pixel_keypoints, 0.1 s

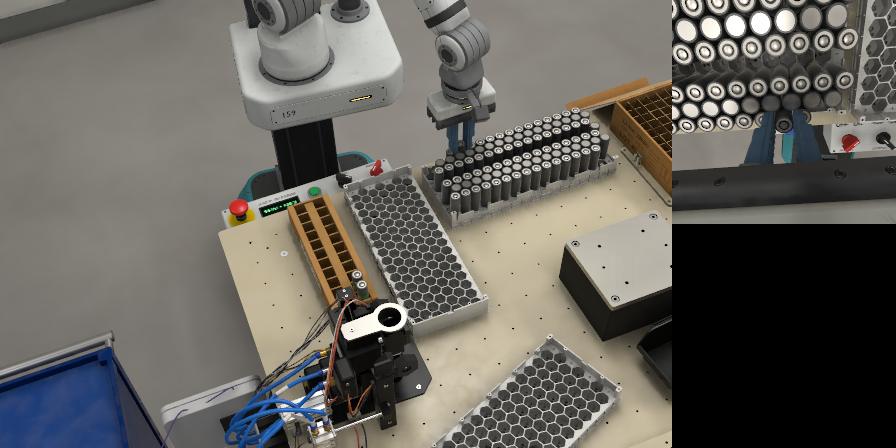R 228 -148 1500, 10 64 76, -93 32 -15, 17. Camera 1144, -9 -65 -76

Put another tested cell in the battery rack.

R623304501627377500617381501
